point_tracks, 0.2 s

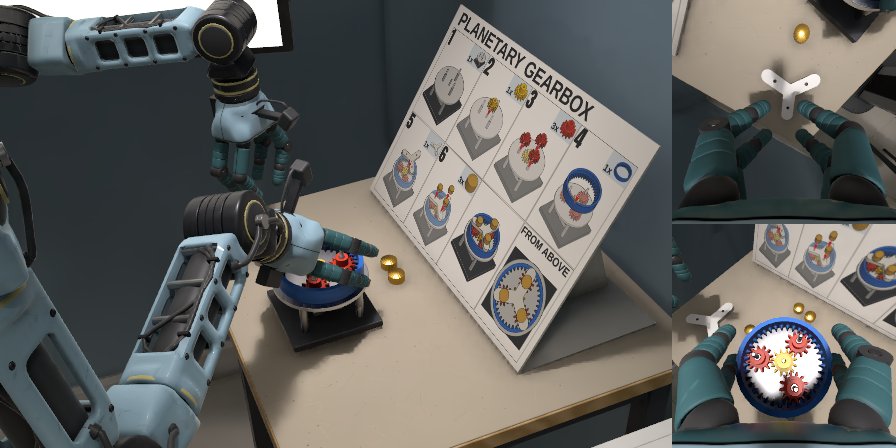R -16 34 1086, 42 15 89, 85 27 -45, 100, tips 19 -58 131, 19 58 131, -19 59 131, -19 -59 131. L -109 -58 1217, 13 82 56, -58 52 -63, 27, tips 19 21 131, 19 -22 131, -19 -22 131, -19 22 131. Base. Camera 763, -7 -80 -59
0: (274.7, 238.0, 0.979)
1: (281.8, 237.4, 1.113)
2: (364.8, 264.9, 1.059)
3: (0.019, -0.058, 0.131)
4: (0.019, 0.058, 0.131)
5: (-0.019, 0.059, 0.131)
6: (-0.019, -0.059, 0.131)
10: (239.2, 102.3, 1.151)
11: (244.6, 189.4, 1.203)
12: (266.5, 172.7, 1.232)
13: (0.019, 0.021, 0.131)
14: (0.019, -0.022, 0.131)
15: (-0.019, -0.022, 0.131)
16: (-0.019, 0.022, 0.131)
base: (0.000, 0.000, 0.000)

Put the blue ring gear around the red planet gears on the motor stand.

0: (275.3, 240.6, 0.981)
1: (282.2, 239.6, 1.115)
2: (365.3, 267.2, 1.061)
5: (-0.019, 0.033, 0.134)
6: (-0.019, -0.034, 0.134)
10: (239.2, 102.3, 1.151)
11: (244.6, 189.3, 1.203)
12: (266.4, 172.7, 1.232)
15: (-0.019, -0.021, 0.130)
16: (-0.019, 0.021, 0.130)
